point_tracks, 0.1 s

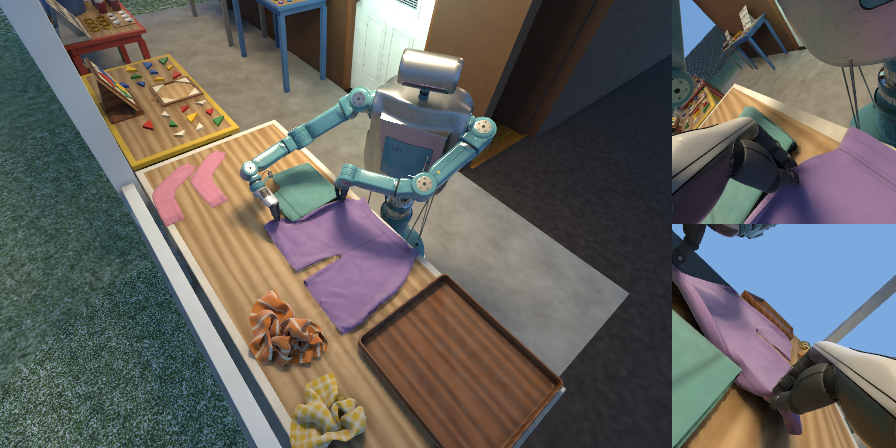R -246 -24 1448, 19 82 53, 57 35 -74, 0, tips 13 38 126, 18 51 126, 4 49 126. L 25 -114 1535, 0 73 69, 36 64 -68, 0, tips 15 -36 125, 21 -51 126, 4 -49 126. Base. Camera 1970, 4 -64 -77
0: (267.4, 192.0, 1.384)
1: (274.7, 216.4, 1.455)
2: (276.8, 218.0, 1.440)
3: (0.013, 0.038, 0.126)
4: (0.018, 0.051, 0.126)
5: (0.004, 0.049, 0.126)
10: (340.9, 174.7, 1.453)
11: (341.6, 198.5, 1.528)
12: (339.9, 195.8, 1.542)
13: (0.015, -0.036, 0.125)
14: (0.021, -0.051, 0.126)
15: (0.004, -0.049, 0.126)
base: (0.000, 0.000, 0.000)

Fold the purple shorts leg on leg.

0: (267.1, 190.9, 1.381)
1: (274.6, 215.5, 1.451)
2: (276.7, 217.1, 1.437)
3: (0.017, 0.060, 0.118)
4: (0.019, 0.037, 0.121)
5: (0.005, 0.043, 0.122)
10: (341.0, 173.3, 1.449)
11: (341.8, 197.4, 1.523)
12: (340.1, 194.8, 1.537)
13: (0.017, -0.057, 0.118)
14: (0.020, -0.037, 0.120)
15: (0.005, -0.042, 0.122)
